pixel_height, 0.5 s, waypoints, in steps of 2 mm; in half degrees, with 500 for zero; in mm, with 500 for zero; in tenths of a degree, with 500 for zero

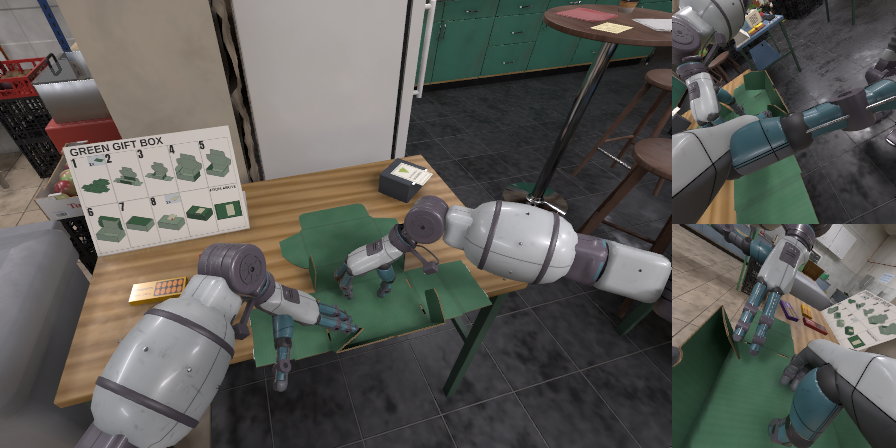R 62 702 513, -1 100 0, -100 -1 4, 56, tips 21 20 153, 30 96 155, 6 96 154. L -105 679 370, -20 98 -6, -93 -21 -30, 119, tips 155 -3 40, 41 -186 108, 6 -189 126. Base. Camera 1505, -1 68 73, 100 1 0

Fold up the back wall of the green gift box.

R365295391500499501501t497501501i500503500m500500500 L279341411501489497500t499501499i497505507m500500500 B500500500
